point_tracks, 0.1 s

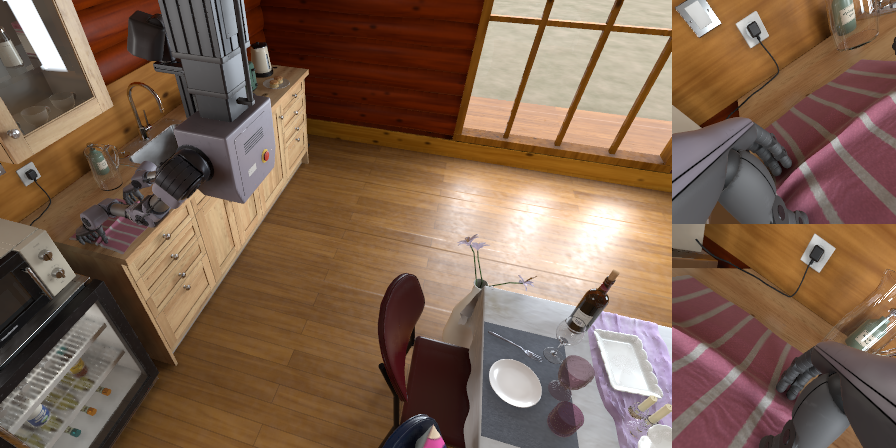R -958 -97 1878, -5 78 62, -96 -21 18, 49, tips 15 10 124, 23 75 125, 5 75 125, -13 75 122, -34 77 109. L -1027 64 1700, 1 67 74, 93 27 -26, 49, tips 15 -11 124, 23 -75 126, 5 -75 125, -13 -75 122, -35 -78 109. Base. Camera 1368, 0 -74 -67
0: (127.9, 181.6, 1.803)
1: (141.3, 204.3, 1.871)
2: (128.7, 201.4, 1.884)
3: (0.015, 0.010, 0.124)
4: (0.023, 0.075, 0.125)
5: (0.005, 0.075, 0.125)
6: (-0.013, 0.075, 0.122)
7: (-0.034, 0.077, 0.109)
10: (84.6, 219.0, 1.611)
11: (104.1, 240.0, 1.691)
12: (91.9, 235.4, 1.709)
13: (0.015, -0.011, 0.124)
14: (0.023, -0.075, 0.126)
15: (0.005, -0.075, 0.125)
16: (-0.013, -0.075, 0.122)
17: (-0.035, -0.078, 0.109)
base: (0.000, 0.000, 0.000)

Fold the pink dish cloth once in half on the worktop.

0: (128.6, 182.2, 1.805)
1: (140.9, 204.5, 1.874)
2: (130.2, 202.1, 1.885)
3: (0.015, 0.015, 0.124)
4: (0.022, 0.070, 0.125)
5: (0.005, 0.070, 0.125)
6: (-0.013, 0.070, 0.122)
7: (-0.033, 0.073, 0.109)
10: (85.3, 219.7, 1.612)
11: (103.8, 240.3, 1.694)
12: (93.4, 236.4, 1.709)
13: (0.015, -0.016, 0.124)
14: (0.022, -0.069, 0.126)
15: (0.005, -0.070, 0.125)
16: (-0.013, -0.070, 0.122)
17: (-0.034, -0.074, 0.109)
